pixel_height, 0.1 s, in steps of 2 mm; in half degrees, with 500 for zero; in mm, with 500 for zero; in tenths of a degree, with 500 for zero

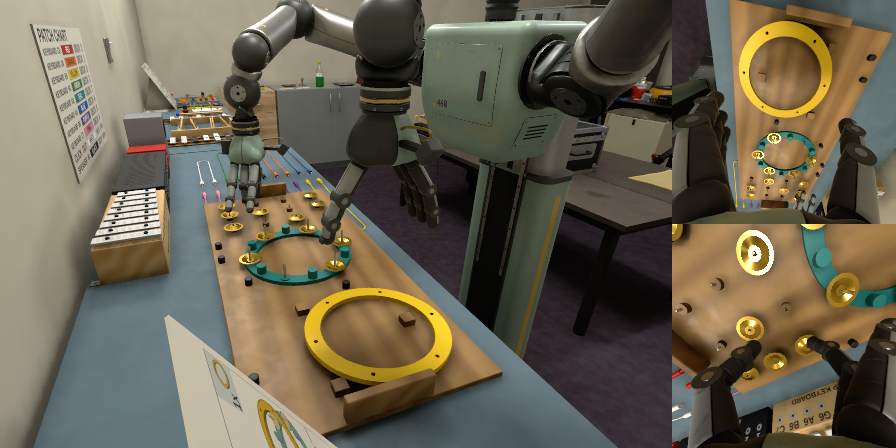R -196 338 855, 0 100 -3, -8 -3 -100, 53, tips 0 -36 144, 23 100 131, 0 35 147, -23 101 131. L 57 226 478, 0 100 0, -90 0 -43, 126, tips 0 76 145, 23 -74 147, 0 -74 147, -23 -74 147. Base. Camera 1239, 0 43 90, 100 0 0

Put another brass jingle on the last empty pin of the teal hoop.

R236193451500509501501t500500500i500503497m500500500r500503497 L377221507 B500500500
